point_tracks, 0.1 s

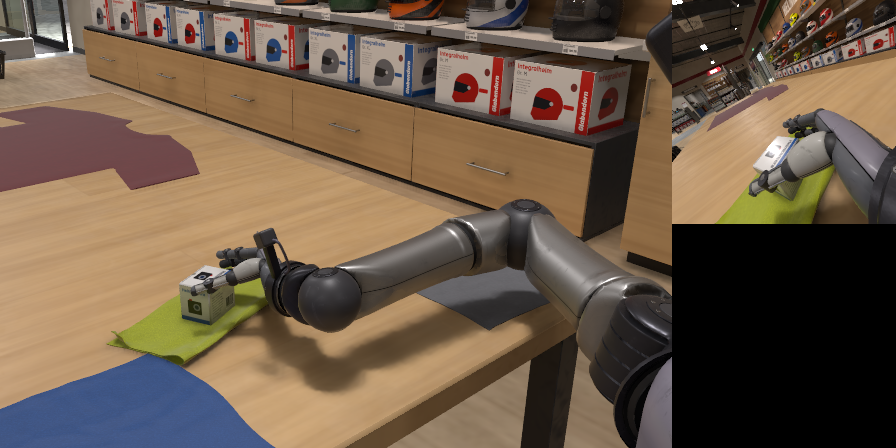R -158 62 940, -95 15 27, 20 -38 90, 81, tips 13 -9 104, 17 86 105, 3 87 106, -11 88 102. Camera 473, 0 -93 -38
0: (299.7, 258.6, 0.908)
1: (197.5, 289.8, 0.895)
2: (225.0, 255.3, 0.986)
3: (0.013, -0.009, 0.104)
4: (0.017, 0.086, 0.105)
5: (0.003, 0.087, 0.106)
6: (-0.011, 0.088, 0.102)

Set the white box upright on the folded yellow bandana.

0: (305.4, 224.7, 0.889)
1: (201.1, 256.1, 0.875)
2: (228.7, 224.1, 0.967)
3: (0.013, -0.009, 0.105)
4: (0.017, 0.087, 0.105)
5: (0.003, 0.088, 0.106)
6: (-0.011, 0.089, 0.102)
